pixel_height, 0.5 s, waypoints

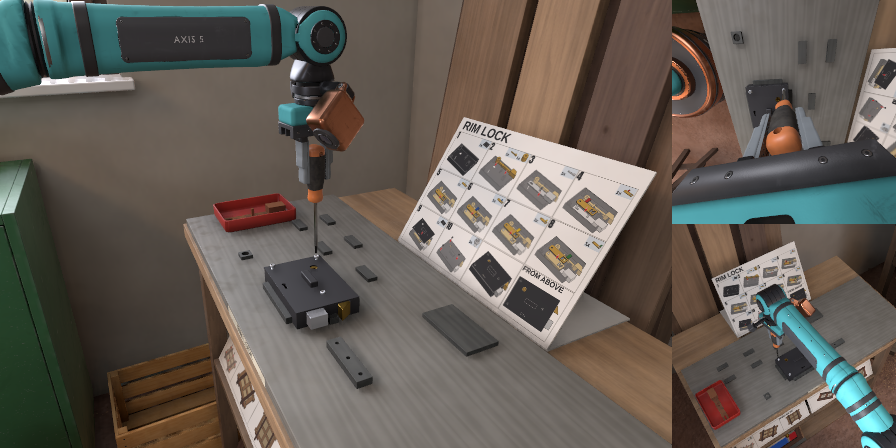R -36 263 802, 0 100 0, 81 0 59, 33. Camera 478, 0 41 91, 100 0 0

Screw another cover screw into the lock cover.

R313173215501370500490
